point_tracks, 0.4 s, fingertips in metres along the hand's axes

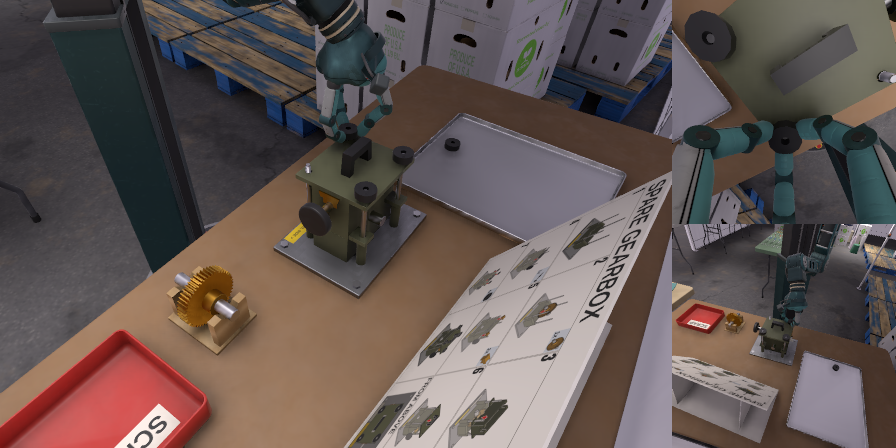R 20 -151 730, -1 71 70, -99 -10 9, 23, tips 0 -20 148, 18 11 150, -16 9 149. Base. Camera 571, 1 -71 -70
0: (350.3, 54.0, 0.645)
1: (360.9, 128.5, 0.728)
2: (334.2, 126.2, 0.731)
3 thumb: (0.000, -0.020, 0.148)
4 index: (0.018, 0.011, 0.150)
5 middle: (-0.016, 0.009, 0.149)
base: (0.000, 0.000, 0.000)

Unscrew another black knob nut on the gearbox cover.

0: (349.2, 54.3, 0.645)
1: (358.9, 123.4, 0.738)
2: (334.2, 132.1, 0.720)
3 thumb: (0.000, 0.012, 0.127)
4 index: (-0.024, -0.013, 0.110)
5 middle: (0.024, -0.014, 0.112)
